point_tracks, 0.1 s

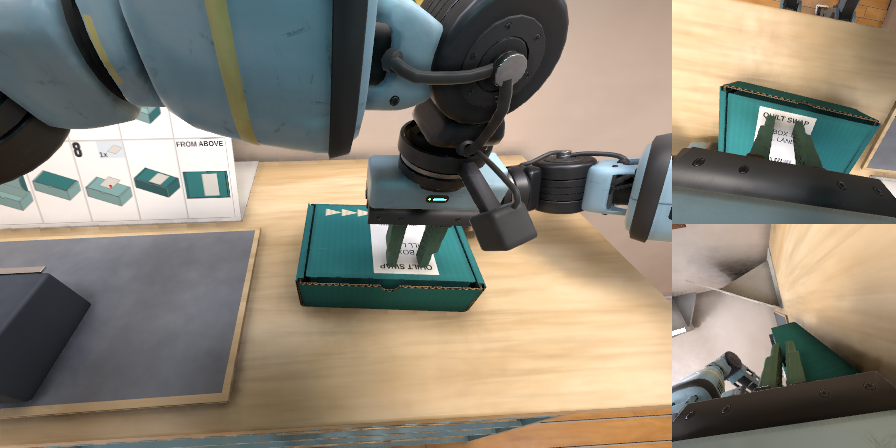R 114 -32 407, -98 12 17, 20 68 70, 7. L 85 37 313, 0 70 71, -100 -2 2, 26. Base. Head -3 46. Camera 1181, 0 -70 -72
0: (491.7, 191.5, 0.387)
1: (408.2, 195.9, 0.398)
2: (408.4, 208.7, 0.417)
10: (433.9, 168.0, 0.227)
11: (387.4, 253.4, 0.313)
12: (426.3, 254.3, 0.312)
base: (0.000, 0.000, 0.000)
head: (-0.051, 0.800)

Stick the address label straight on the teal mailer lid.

0: (491.4, 192.2, 0.388)
1: (408.0, 196.1, 0.397)
2: (408.1, 209.6, 0.417)
10: (429.5, 162.3, 0.237)
11: (385.7, 246.1, 0.323)
12: (423.4, 246.9, 0.322)
